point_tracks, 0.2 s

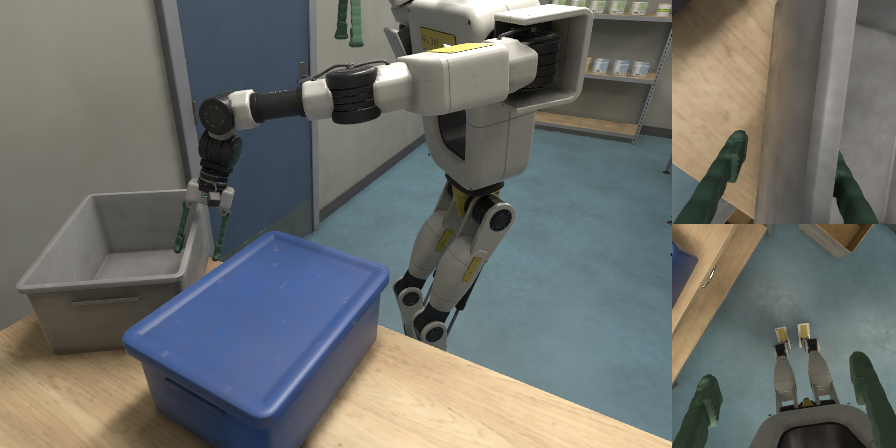R 30 -449 1073, -1 87 50, -24 -48 84, 124. L -325 61 1045, -28 92 27, -95 -23 -22, 72. Camera 680, 1 -87 -49
0: (348.6, -19.6, 1.013)
1: (355.9, 41.1, 1.012)
2: (340.0, 33.3, 1.133)
10: (207.6, 201.1, 1.013)
11: (177.0, 244.5, 1.035)
12: (216.6, 252.9, 1.055)

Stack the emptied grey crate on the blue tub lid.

0: (348.4, -19.5, 1.013)
1: (355.7, 41.2, 1.012)
2: (339.9, 33.4, 1.134)
10: (208.3, 207.1, 1.017)
11: (177.7, 250.1, 1.039)
12: (217.1, 258.5, 1.058)
